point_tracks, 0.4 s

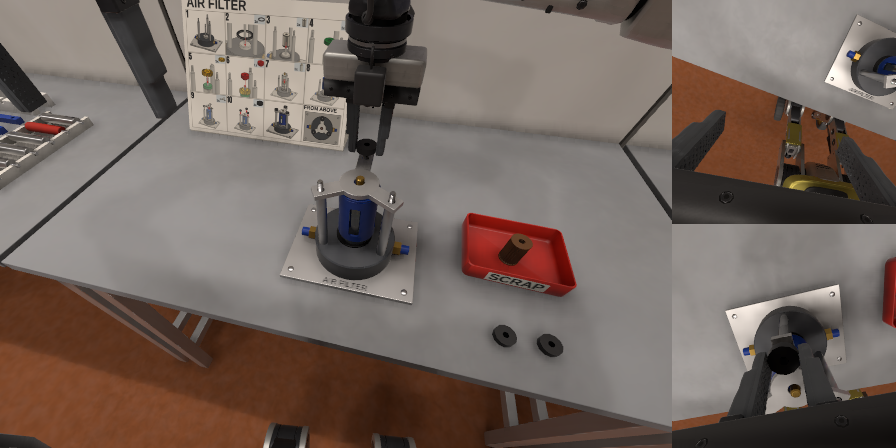R 44 -115 407, 0 64 76, 97 17 -14, 29. L -204 -106 236, 0 64 77, 100 7 -6, 110. Base. Head 5 50. Camera 427, 0 -64 -77
0: (375.2, 48.9, 0.315)
1: (349.3, 140.1, 0.410)
2: (382.9, 144.6, 0.403)
10: (-66.3, -138.0, 0.144)
11: (165.3, 98.5, 0.233)
12: (16.9, 92.2, 0.240)
base: (0.000, 0.000, 0.000)
head: (0.086, 0.873)

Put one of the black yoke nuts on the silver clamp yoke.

0: (374.8, 53.1, 0.318)
1: (353.8, 143.1, 0.413)
2: (377.9, 146.3, 0.408)
10: (-66.8, -138.8, 0.144)
11: (165.2, 98.2, 0.232)
12: (16.7, 91.9, 0.240)
head: (0.086, 0.871)
